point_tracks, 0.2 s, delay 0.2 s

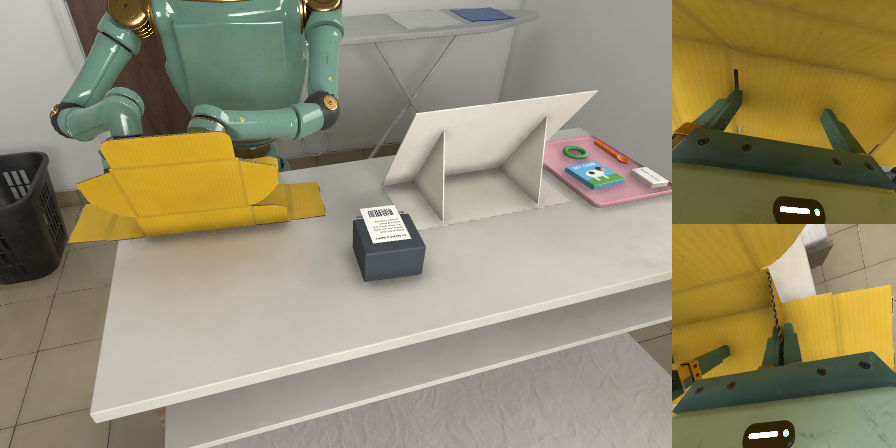R -430 -39 969, 8 96 29, -98 13 -15, 3. L -260 -37 1027, 1 79 62, -99 8 -9, 110. Base. Camera 1400, -1 -79 -62
0: (130.1, 151.6, 0.935)
1: (147.0, 205.0, 0.971)
2: (136.2, 206.2, 0.968)
10: (216.1, 162.8, 0.953)
11: (196.8, 209.2, 1.022)
12: (252.7, 205.2, 1.033)
base: (0.000, 0.000, 0.000)

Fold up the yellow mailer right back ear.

0: (132.0, 154.9, 0.939)
1: (149.4, 207.3, 0.981)
2: (138.1, 208.6, 0.977)
10: (217.4, 167.1, 0.959)
11: (198.1, 213.1, 1.027)
12: (253.8, 208.7, 1.040)
